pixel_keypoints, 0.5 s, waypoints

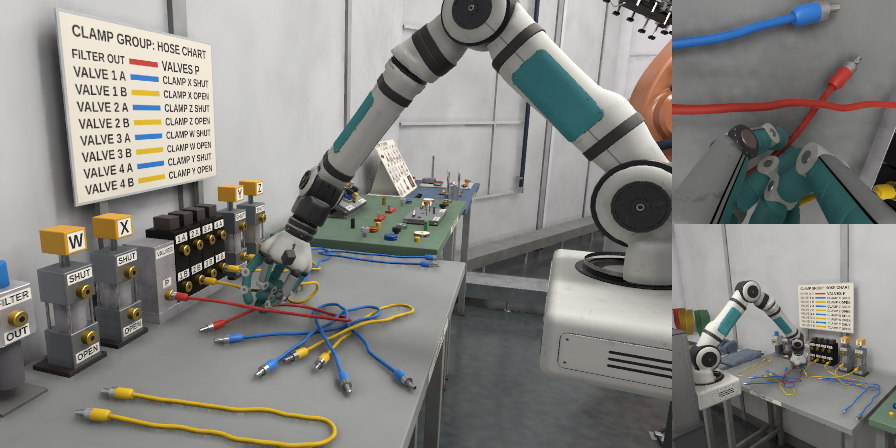R -143 155 978, -46 89 3, -57 -33 75, 14, tips 0 -9 146, -20 7 93, 16 21 146, -1 10 146, 12 4 124. Base. Camera 393, 1 -98 -22

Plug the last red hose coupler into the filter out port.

R441538490415625493410617482t500505497i500500501r498494498l500500500 B500500500
